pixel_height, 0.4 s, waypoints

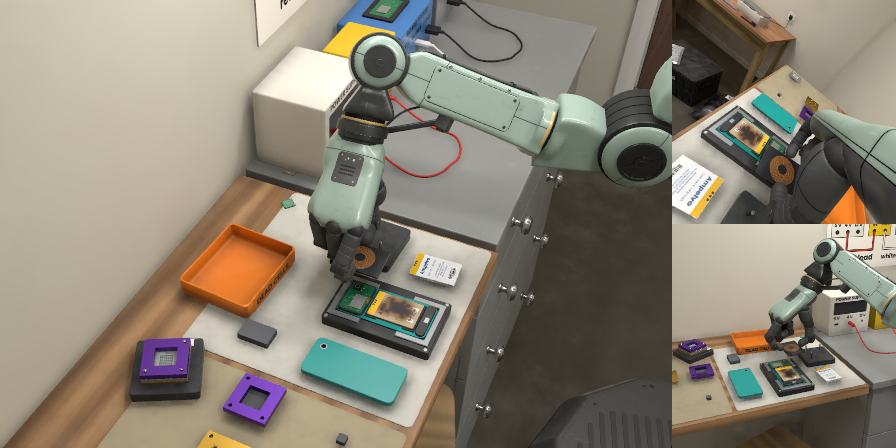R 27 785 789, 2 100 2, -39 3 -92, 26, tips 22 25 129, 22 87 131, 8 54 76, -14 51 68. Base. Camera 835, 0 68 74, 100 0 0

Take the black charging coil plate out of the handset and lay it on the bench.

R316210045497503500485t500514496i502486495m500500501r500500501 B500500500
